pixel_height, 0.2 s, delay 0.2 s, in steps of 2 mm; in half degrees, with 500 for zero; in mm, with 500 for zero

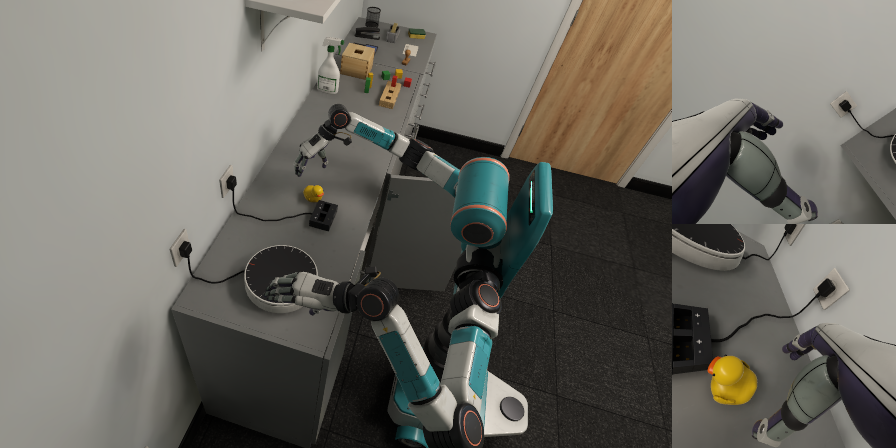R 6 1108 1277, 0 100 1, -87 0 -49, 92, tips 15 -6 122, 24 100 120, 6 101 123, -9 32 78, -18 32 70. L -20 887 574, -46 88 14, 84 48 -25, 93, tips 15 10 122, 21 -103 119, 4 -105 123, -13 -106 119, -28 -102 98. Camera 2086, 6 74 67, 100 -9 0

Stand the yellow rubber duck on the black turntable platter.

R316174490499492499501t500500500i500500499m500500500r500500499l500500500 L292297600
